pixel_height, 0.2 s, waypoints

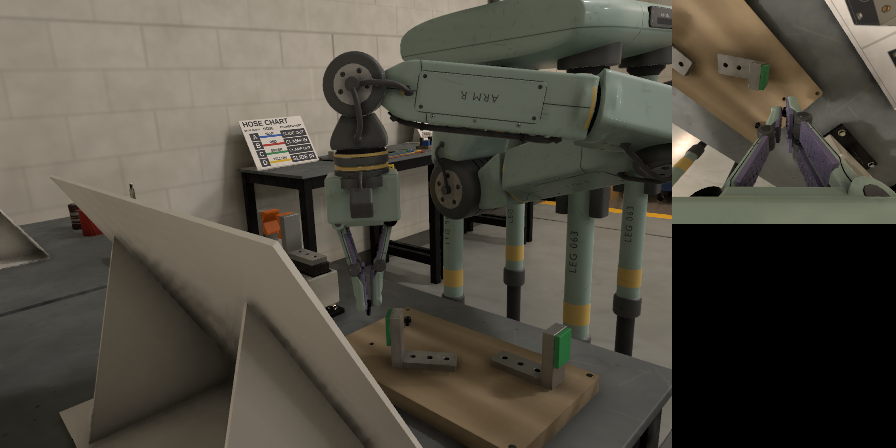R 25 227 555, 0 100 -1, -100 0 8, 5. Base. Camera 315, -2 24 97, 100 7 0

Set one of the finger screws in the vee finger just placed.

R364272112500500500496 B500500500
